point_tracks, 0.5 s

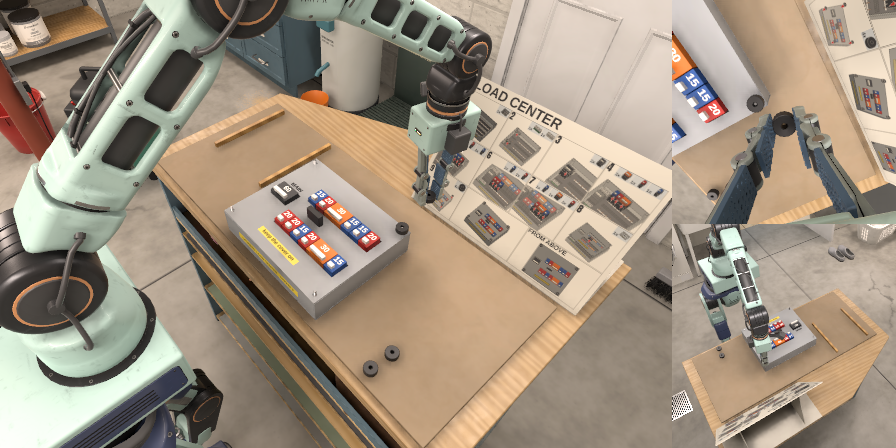R 173 -61 849, 1 66 75, 89 -34 29, 23. Base. Camera 774, -1 -66 -75
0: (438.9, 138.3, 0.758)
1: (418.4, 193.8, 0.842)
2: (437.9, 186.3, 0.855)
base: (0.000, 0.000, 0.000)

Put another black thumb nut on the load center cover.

0: (381.9, 110.9, 0.810)
1: (376.9, 168.1, 0.889)
2: (377.5, 156.8, 0.911)
